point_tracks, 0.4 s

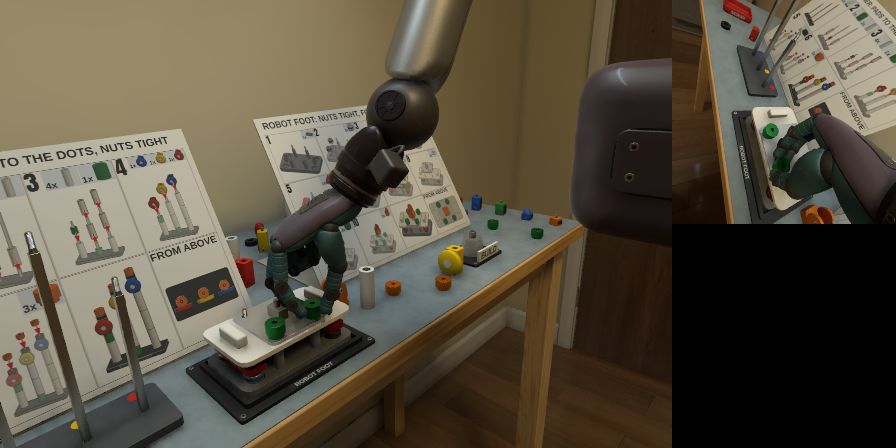R -30 93 527, 6 95 29, -100 7 1, 14, tips 16 30 125, 24 58 124, 6 61 124, -10 43 56, -22 42 51. Base. Camera 329, -6 -95 -31
0: (300.7, 203.2, 0.492)
1: (324.2, 301.9, 0.527)
2: (295.0, 303.8, 0.527)
3: (0.016, 0.030, 0.125)
4: (0.024, 0.058, 0.124)
5: (0.006, 0.061, 0.124)
6: (-0.010, 0.043, 0.056)
7: (-0.022, 0.042, 0.051)
base: (0.000, 0.000, 0.000)

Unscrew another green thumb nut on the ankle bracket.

0: (303.2, 202.1, 0.497)
1: (315.9, 296.4, 0.542)
2: (305.5, 303.5, 0.527)
3: (0.015, 0.053, 0.117)
4: (0.022, 0.051, 0.122)
5: (0.006, 0.054, 0.121)
6: (-0.011, 0.043, 0.055)
base: (0.000, 0.000, 0.001)
